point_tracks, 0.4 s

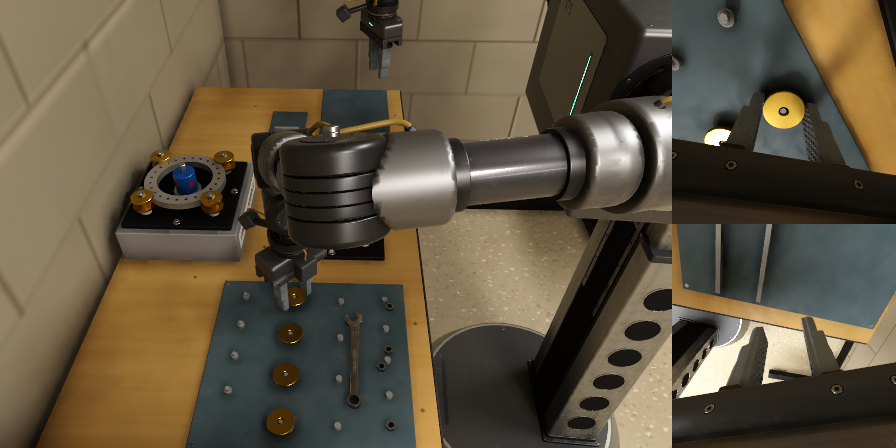R 97 -355 1215, 0 74 68, -41 -62 67, 36. L -71 121 911, -1 73 68, 73 -46 50, 39. Base. Camera 727, 0 -73 -68
0: (380.5, 15.1, 1.134)
1: (383.2, 72.9, 1.196)
2: (371.8, 62.6, 1.234)
10: (289.8, 244.0, 0.830)
11: (306.4, 284.6, 0.926)
12: (279.9, 302.7, 0.897)
base: (0.000, 0.000, 0.000)

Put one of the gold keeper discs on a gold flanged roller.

0: (380.4, 14.8, 1.133)
1: (383.0, 72.6, 1.196)
2: (371.7, 62.3, 1.233)
10: (288.9, 232.5, 0.812)
11: (303.7, 276.5, 0.906)
12: (281.3, 291.6, 0.882)
